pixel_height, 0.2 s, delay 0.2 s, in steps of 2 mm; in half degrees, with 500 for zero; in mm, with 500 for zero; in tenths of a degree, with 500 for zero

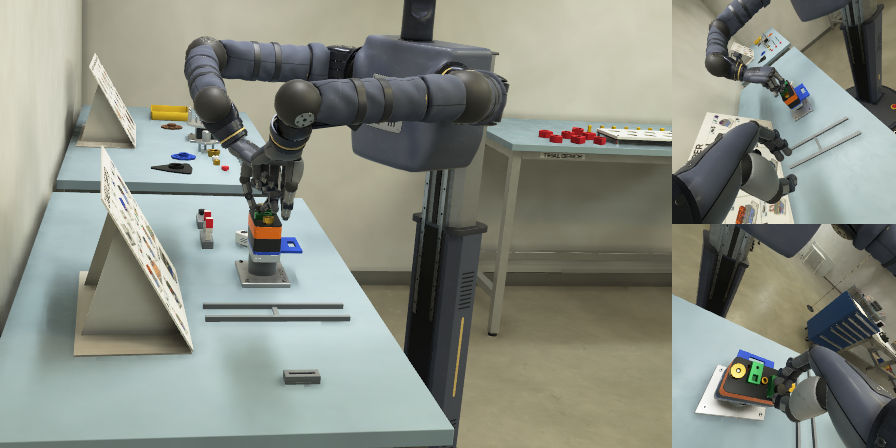R -120 479 1852, 0 100 -4, 100 0 -10, 9, tips 15 34 124, 24 57 125, 6 57 126, -10 42 56, -22 42 51. L -59 403 1538, 0 100 0, 30 0 -96, 26, tips 14 -26 124, 24 -67 125, 6 -67 125, -10 -40 66, -22 -39 60. Base. Camera 1490, 2 27 96, 100 -8 0

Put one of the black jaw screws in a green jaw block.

R260203506499587500491t502512496i499493498m499494498r500500500l501499501 L282208544500500500501t500500500i500500500m500500500r500500500l500500500
